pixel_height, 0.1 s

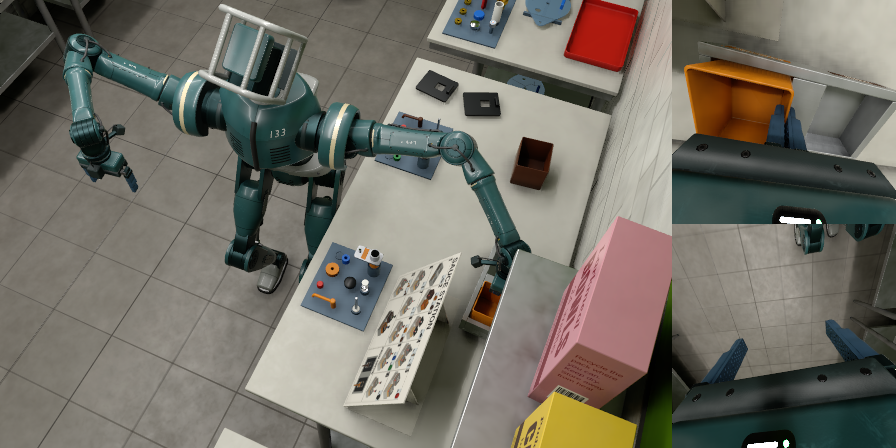R -625 1380 962, 0 100 0, 96 0 -29, 110. L 422 1582 728, 0 100 0, 45 0 89, 3. Base. Camera 1679, -1 86 51, 100 2 0

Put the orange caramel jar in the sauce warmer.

R113181299 L497289096500500500527
